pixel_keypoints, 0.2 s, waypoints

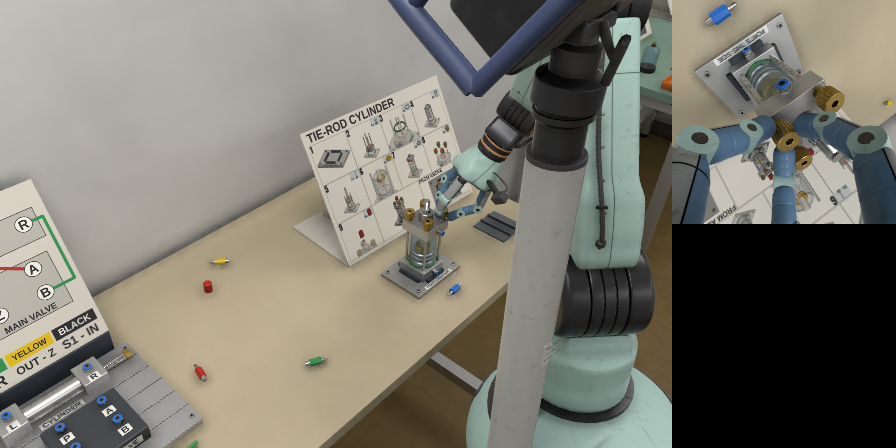R 216 -27 1274, -47 70 54, -86 -49 -11, 17, tips 0 -16 146, 16 8 146, -14 8 145. Base. Camera 916, 0 -79 -61

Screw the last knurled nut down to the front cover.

R643410500611484496602472504t500504498i494498497m503498499 B500500500
